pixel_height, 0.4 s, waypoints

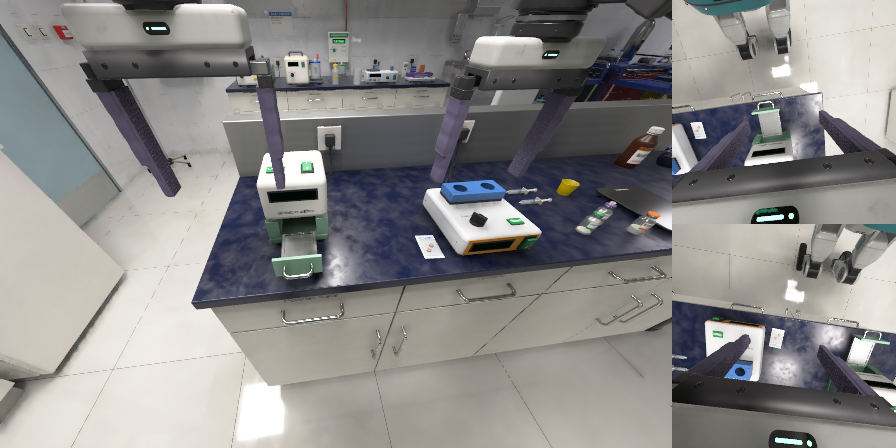R 232 175 330, 0 100 0, -99 0 -13, 128. L -145 153 259, 0 100 0, -99 0 -13, 128. Camera 432, 0 66 75, 100 0 0

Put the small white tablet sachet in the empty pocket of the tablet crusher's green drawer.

R471176241503501500460 L219173285
